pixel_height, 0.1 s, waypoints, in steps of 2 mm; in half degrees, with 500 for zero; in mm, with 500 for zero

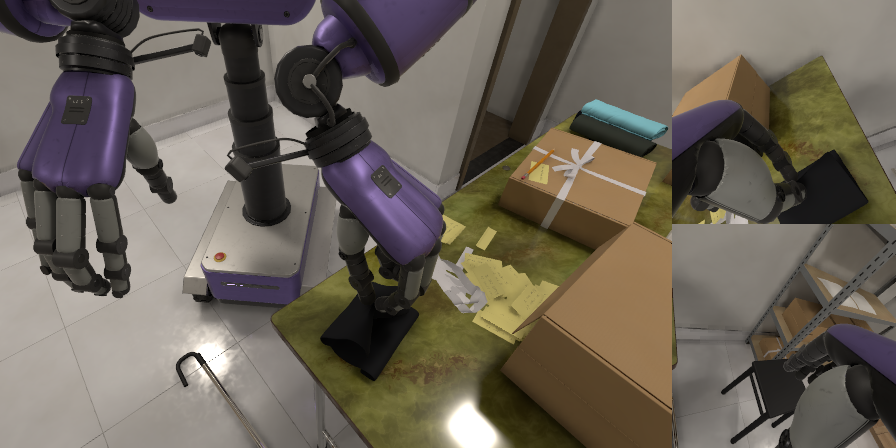R -310 440 417, 0 100 0, -9 0 -100, 168, tips 26 -18 216, 37 182 218, 7 183 219, -22 184 213, -49 181 180. L 74 505 350, 0 100 -1, -82 1 57, 0, tips 37 -70 217, 37 -98 215, 10 -76 130, -17 -71 117, -37 -68 105. Camera 1355, 1 71 71, 100 -1 0

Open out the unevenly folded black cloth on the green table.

R142232457500500500500 L371270448499500497500t501489496i499511496m500500500r500500500l500500500
